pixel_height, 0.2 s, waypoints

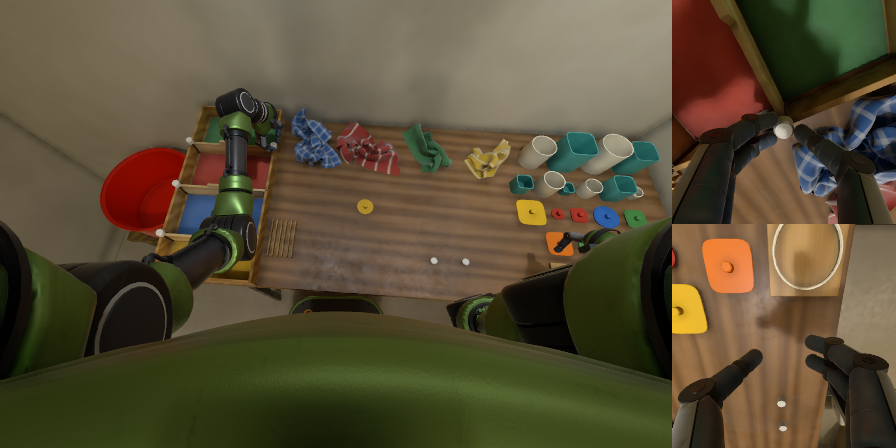R 609 710 170, 0 100 0, 2 0 -100, 45, tips 0 -32 146, 12 30 147, -12 30 147. L -214 756 585, 0 100 0, 56 0 83, 16, tips 0 19 145, 12 -15 147, -12 -14 146. Base. Head 0 69. Camera 836, 0 93 36, 100 0 0

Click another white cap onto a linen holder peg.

R563259126500500500501t500500500i500500500m500500500 L272142080500500500497t500498499i500501499m500502500 E500500
